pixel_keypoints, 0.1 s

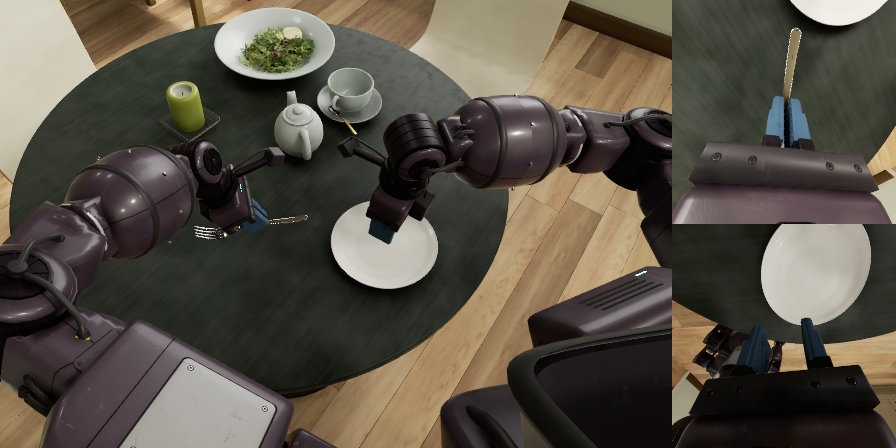R 83 -4 825, -11 55 82, 50 -69 53, 41. L -139 -7 904, 41 45 79, 25 78 -57, 6. Camera 820, 3 -60 -80

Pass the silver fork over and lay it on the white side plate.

R547437509525526508537487507 L387444493428510490428496487
